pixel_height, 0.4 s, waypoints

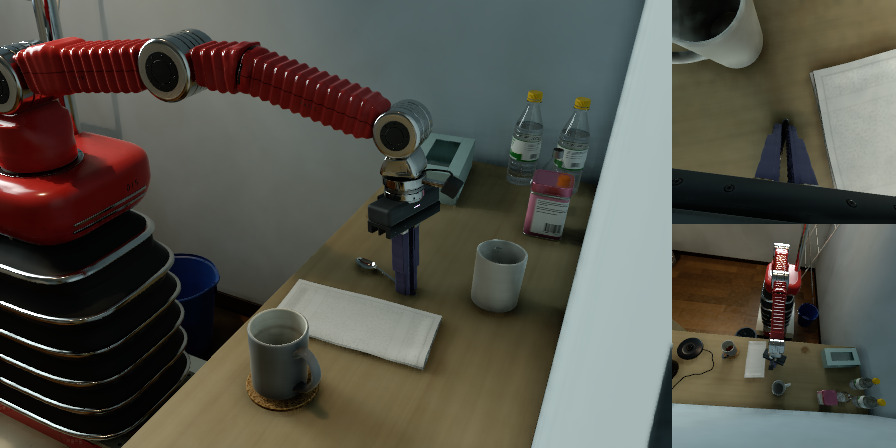R 133 588 852, 9 99 -7, -70 2 -72, 9. Camera 602, 1 49 87, 100 -2 0

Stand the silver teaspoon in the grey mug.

R406281017500500500491
